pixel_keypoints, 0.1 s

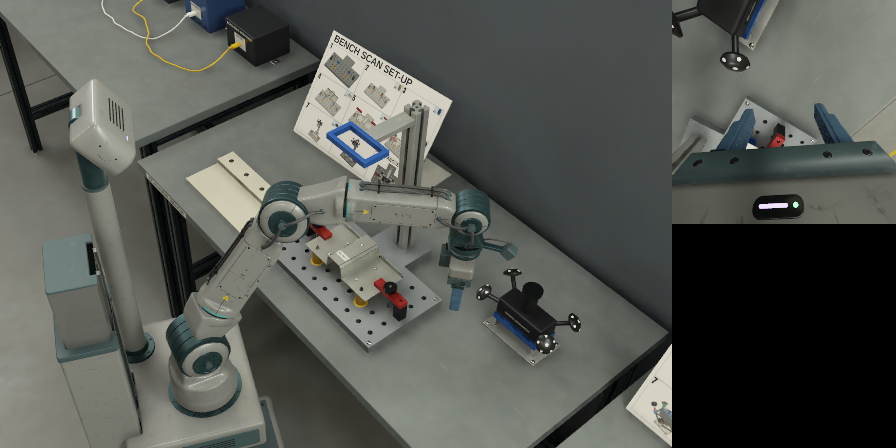R 251 136 1767, -2 71 71, -20 69 -70, 75. Base. Camera 1504, 2 -71 -70

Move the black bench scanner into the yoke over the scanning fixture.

R639525502624560502639611502 B500500500
